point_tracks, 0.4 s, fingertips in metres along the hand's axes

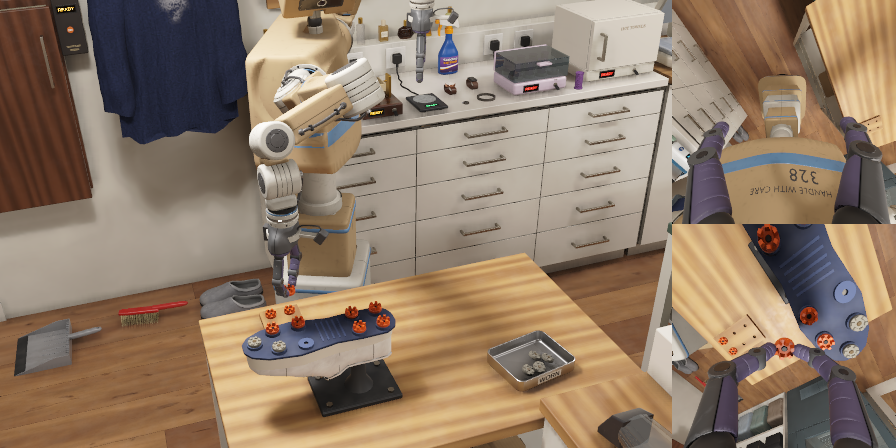R -93 122 1500, 4 86 50, -33 49 -81, 18, tips 0 -17 146, 0 17 146. L 212 -391 1895, 4 87 50, -14 50 -85, 126, tips 0 75 146, 0 -74 147. Base. Camera 1880, -4 -87 -50
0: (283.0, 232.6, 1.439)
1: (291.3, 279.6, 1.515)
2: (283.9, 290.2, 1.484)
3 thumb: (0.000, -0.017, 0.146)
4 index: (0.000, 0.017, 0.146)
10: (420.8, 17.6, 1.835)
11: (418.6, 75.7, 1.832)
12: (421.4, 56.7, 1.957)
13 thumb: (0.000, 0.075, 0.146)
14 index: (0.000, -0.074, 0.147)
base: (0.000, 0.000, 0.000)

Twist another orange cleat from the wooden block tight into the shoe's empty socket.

0: (293.5, 251.4, 1.381)
1: (299.9, 301.8, 1.450)
2: (295.6, 308.7, 1.431)
3 thumb: (0.000, 0.001, 0.138)
4 index: (0.000, -0.009, 0.133)
10: (420.8, 17.7, 1.835)
11: (418.6, 75.8, 1.832)
12: (421.4, 56.8, 1.957)
